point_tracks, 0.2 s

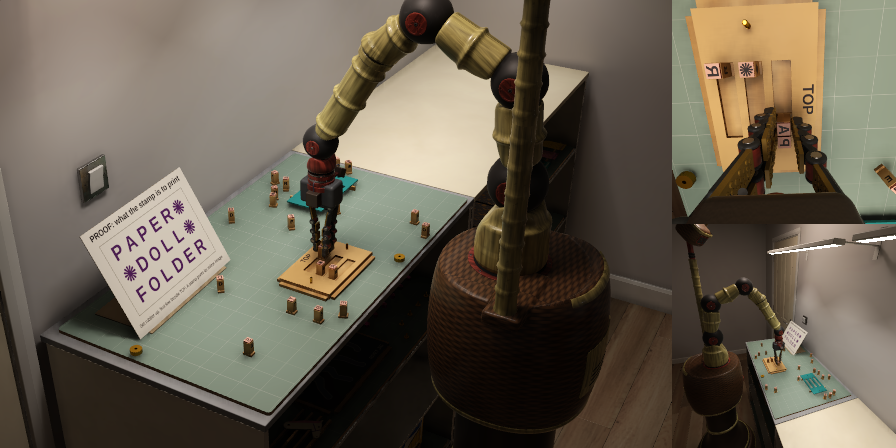R -33 51 2380, 1 86 51, -87 -25 43, 18. Base. Camera 2228, 0 -86 -51
0: (320.7, 200.6, 2.319)
1: (328.1, 245.8, 2.372)
2: (314.7, 241.8, 2.388)
base: (0.000, 0.000, 0.000)

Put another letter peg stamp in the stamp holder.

0: (320.5, 200.6, 2.319)
1: (330.2, 246.4, 2.369)
2: (312.4, 241.1, 2.391)
